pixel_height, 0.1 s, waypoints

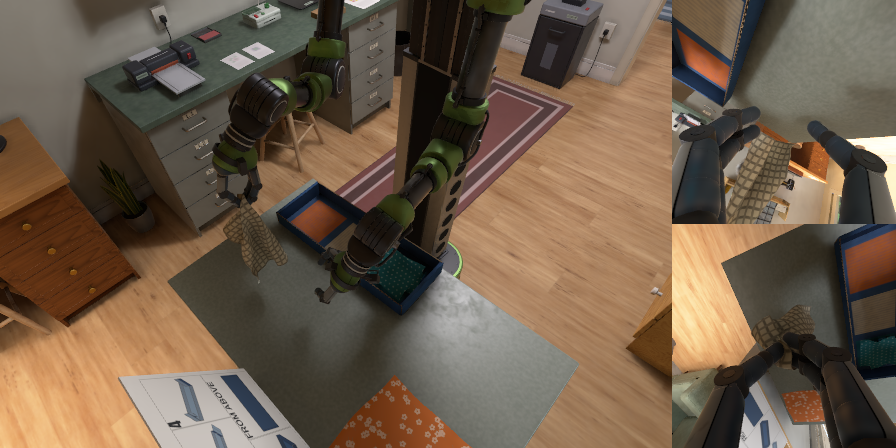R -251 634 611, -12 99 -8, 84 14 53, 0, tips 0 -7 147, 12 7 148, -12 6 148. L -85 815 519, -49 77 40, -24 31 -92, 52, tips 0 35 146, 12 -34 147, -12 -34 147. Base. Camera 950, -5 77 64, 100 7 0

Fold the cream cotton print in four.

R241199315500500500500t500512496i500491497m500490496 L322276135501500499501t500500500i500500500m500500500 B500500500
